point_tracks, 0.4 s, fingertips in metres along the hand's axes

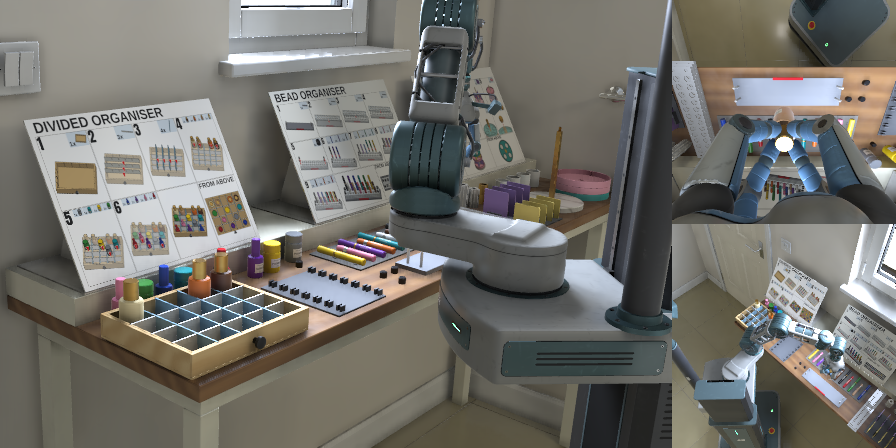R 235 -125 1842, -5 96 29, -99 -2 -12, 18, tips 0 -18 157, 19 0 158, 0 19 157, -18 0 157. Base. Camera 589, 5 -96 -29
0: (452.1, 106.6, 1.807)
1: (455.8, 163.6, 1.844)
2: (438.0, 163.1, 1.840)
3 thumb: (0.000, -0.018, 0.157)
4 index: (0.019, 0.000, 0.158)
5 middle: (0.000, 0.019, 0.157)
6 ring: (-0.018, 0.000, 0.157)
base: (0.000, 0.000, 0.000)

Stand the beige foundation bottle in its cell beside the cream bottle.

0: (417.9, 109.8, 1.740)
1: (418.9, 168.9, 1.775)
2: (407.6, 168.6, 1.773)
3 thumb: (0.000, -0.007, 0.152)
4 index: (0.000, 0.000, 0.148)
5 middle: (0.000, 0.001, 0.148)
6 ring: (-0.001, 0.000, 0.148)
